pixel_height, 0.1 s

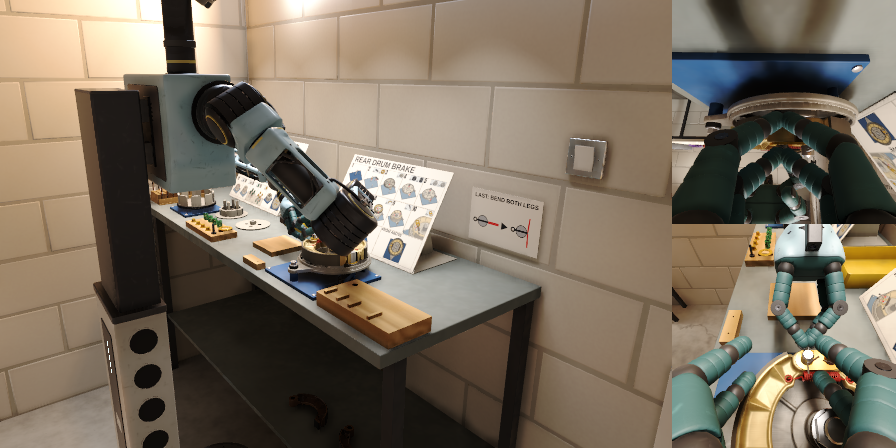R -64 405 1302, -51 56 66, 79 0 61, 54, tips 19 -35 131, 19 35 131, -19 35 132, -19 -35 131. L -76 443 1366, 46 64 -62, 80 0 60, 0, tips 19 4 131, 19 -7 132, -19 -7 131, -19 3 129. Base. Camera 527, 0 29 96, 100 0 0

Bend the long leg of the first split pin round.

R311228122500500500499t500501500i500500500m500499500r500500500 L308232088500500500501t500493497i500510495m500509496r500494498 B500500500
